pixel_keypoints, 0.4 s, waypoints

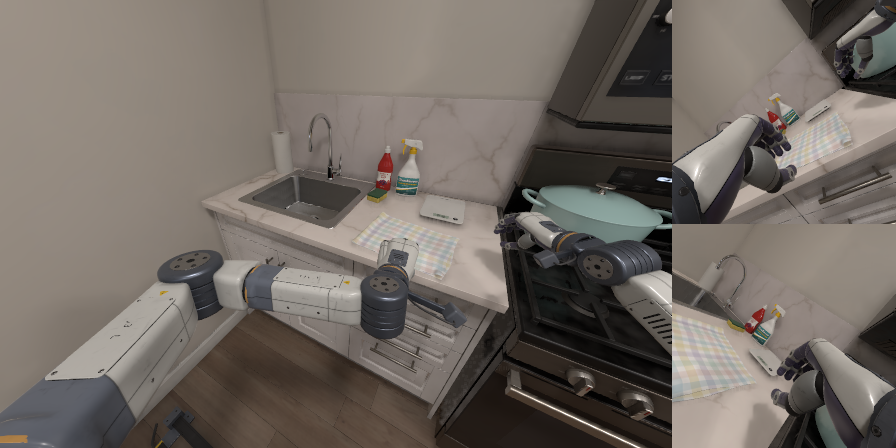R 451 35 606, -7 33 94, -9 -94 33, 21, tips 16 28 124, 21 64 126, 4 65 125, -13 65 122, -28 68 110. L 165 98 536, 25 35 90, -31 91 -27, 22, tips 15 -28 124, 21 -65 125, 4 -65 125, -12 -65 122, -27 -67 109. Base. Head 3 33. Camera 1409, 0 -84 -54

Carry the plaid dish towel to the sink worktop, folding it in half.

R746501316693542349685511357t500500500i500500500m500501500r500501499l500500500 L533520456537558463542528467t500500501i499500501m500500500r500501500l500500500 B499501500 E500500
